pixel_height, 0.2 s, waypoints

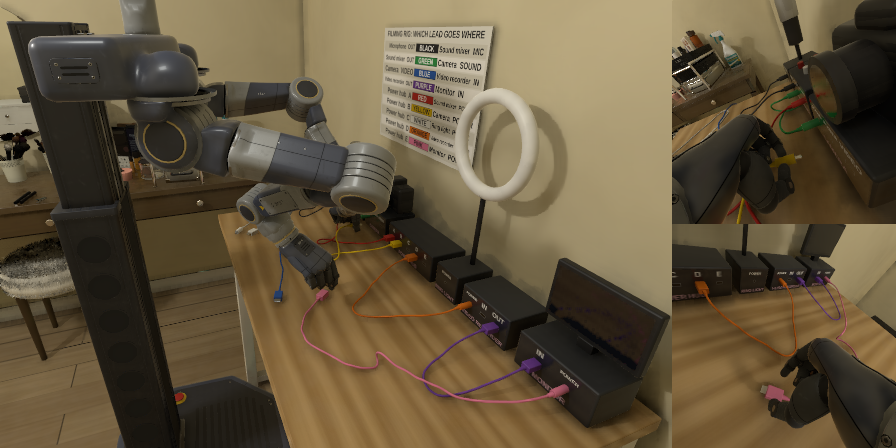R -29 523 798, 15 96 25, 83 2 -55, 20, tips 15 22 124, 15 71 125, 6 43 74, -10 40 66, -21 39 59. L 56 540 1126, 21 94 27, 41 16 -90, 2, tips 15 -34 106, 18 -56 108, 7 -45 63, -10 -43 56, -22 -42 51. Base. Camera 567, 0 43 91, 100 0 0

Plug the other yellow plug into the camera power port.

R321281044500501500499t501500500i500500500m499500499r500501499l500500499 L354225030500489500498t500495498i501505497m500500501r500500500l501501502 B500500500
